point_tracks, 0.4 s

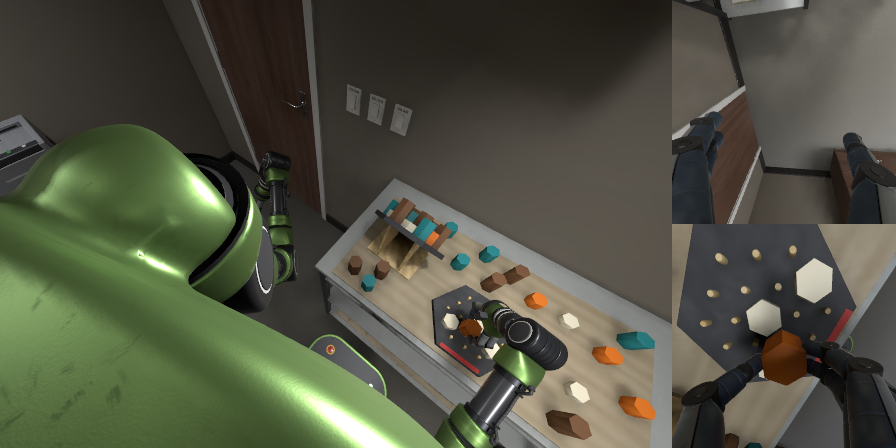R 412 311 688, -1 57 82, -15 81 -56, 38, tips 0 -27 144, 12 27 146, -12 27 146. L -265 -85 963, -6 33 94, -75 61 -26, 126, tips 0 75 145, 12 -74 147, -12 -74 147. Base. Camera 849, 0 -54 -84
0: (495.4, 317.3, 0.589)
1: (470.5, 316.5, 0.704)
2: (474.0, 337.0, 0.672)
3: (0.000, -0.027, 0.144)
4: (0.012, 0.027, 0.146)
5: (-0.012, 0.027, 0.146)
10: (265.5, 189.3, 0.850)
11: (257.6, 213.2, 0.944)
12: (286.0, 192.8, 0.982)
13: (0.000, 0.075, 0.145)
14: (0.012, -0.074, 0.147)
15: (-0.012, -0.074, 0.147)
base: (0.000, 0.000, 0.000)

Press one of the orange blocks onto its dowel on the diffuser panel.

0: (495.3, 317.6, 0.590)
1: (470.7, 319.2, 0.701)
2: (473.3, 334.5, 0.677)
3: (0.000, 0.000, 0.134)
4: (0.012, 0.004, 0.138)
5: (-0.012, 0.004, 0.138)
10: (265.5, 189.4, 0.850)
11: (257.5, 213.3, 0.944)
12: (286.0, 192.8, 0.982)
